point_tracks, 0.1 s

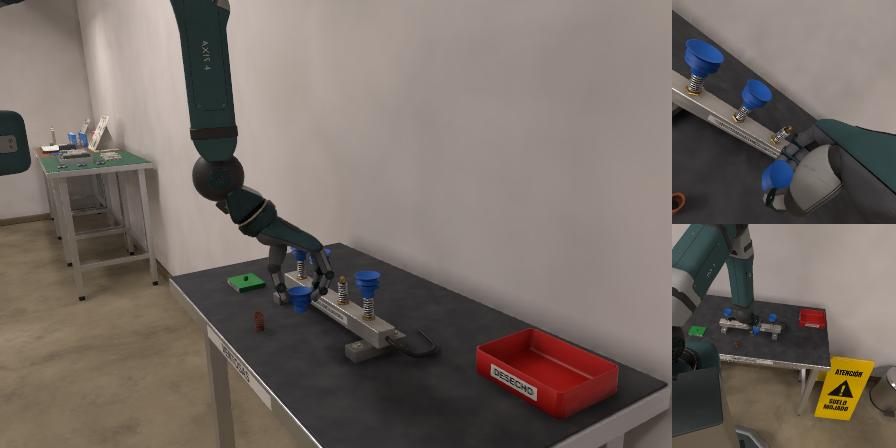R -59 113 905, 5 97 24, 97 -11 24, 31, tips 15 23 124, 21 69 125, 4 69 125. Base. Camera 415, -4 -97 -24
0: (294.4, 221.3, 0.876)
1: (283.9, 293.7, 0.899)
2: (314.0, 289.6, 0.911)
3: (0.015, 0.023, 0.124)
4: (0.021, 0.069, 0.125)
5: (0.004, 0.069, 0.125)
base: (0.000, 0.000, 0.000)

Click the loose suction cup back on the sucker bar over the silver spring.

0: (316.5, 198.6, 0.888)
1: (310.0, 270.2, 0.913)
2: (330.7, 267.4, 0.922)
3: (0.018, 0.049, 0.116)
4: (0.020, 0.051, 0.120)
5: (0.005, 0.060, 0.122)
